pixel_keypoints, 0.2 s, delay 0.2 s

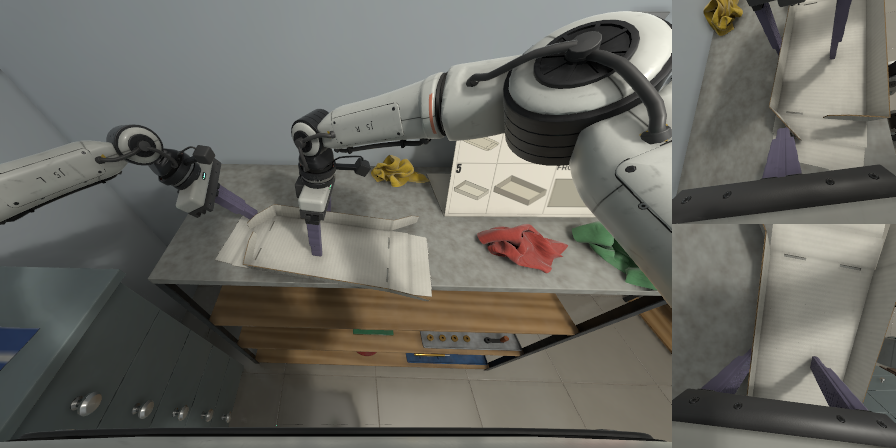R -35 23 572, 0 67 74, -17 73 -66, 99. L -217 -27 588, 44 40 80, 12 86 -49, 0. Base. Head 0 49. Camera 1353, 0 -66 -75

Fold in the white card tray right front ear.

R483463505490488509480548503 L381457470422499474423489474 B500500500 E501500
